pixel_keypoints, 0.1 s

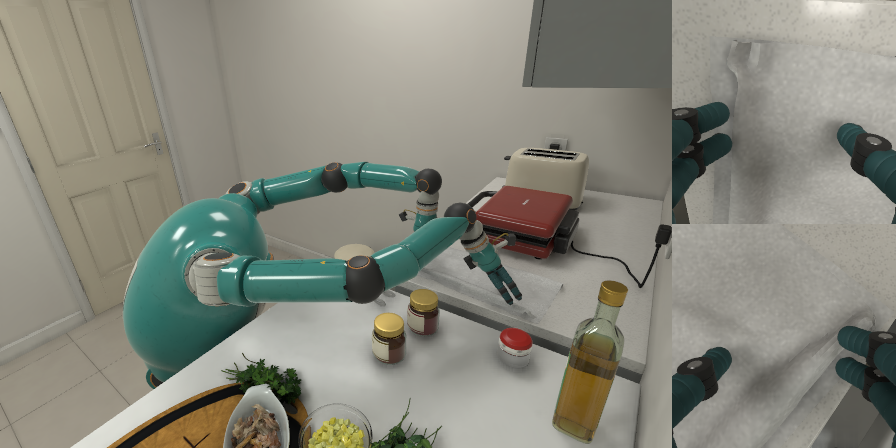R 427 161 949, 59 75 30, 0 37 -93, 70, tips 0 -44 145, 12 43 146, -12 43 145. L 263 97 1119, 6 90 43, 63 -36 68, 71, tips 0 45 145, 12 -44 145, -12 -43 145. Camera 614, -7 -90 -43

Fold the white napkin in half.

R645544507661582503674608511t500500499i500500500m500500500 L590495506594540503580557509t500500500i500500500m500500500
